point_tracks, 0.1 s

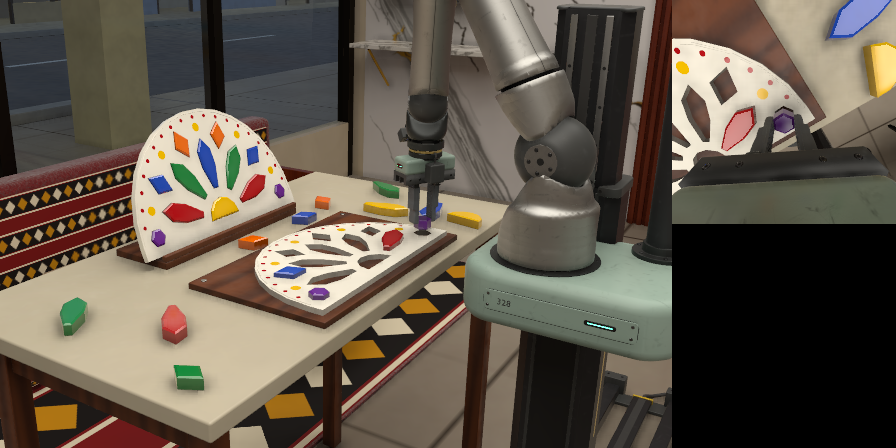R 169 -16 1515, -1 95 33, 89 -14 43, 28. Base. Camera 527, 1 -95 -32
0: (424.3, 154.9, 1.476)
1: (411.0, 216.4, 1.504)
2: (431.8, 213.0, 1.525)
base: (0.000, 0.000, 0.000)

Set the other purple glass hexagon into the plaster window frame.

0: (424.6, 157.1, 1.476)
1: (413.6, 218.1, 1.507)
2: (430.1, 215.4, 1.523)
